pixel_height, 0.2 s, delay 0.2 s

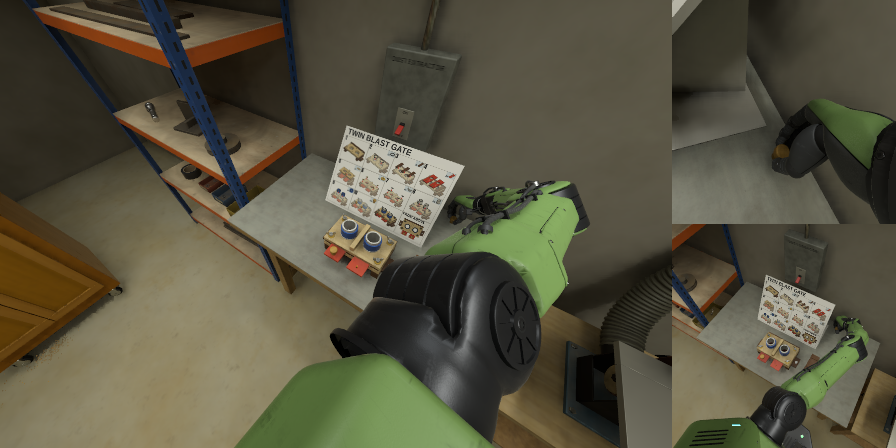R 451 668 557, 0 100 0, -7 0 100, 18, tips 16 30 125, 23 63 125, 6 63 126, -10 41 58. Base. Head -49 52. Camera 693, 0 78 62, 100 0 0

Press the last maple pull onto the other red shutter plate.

R454215037500500500486t500508498i499497499m500496498r500500499 B500500500
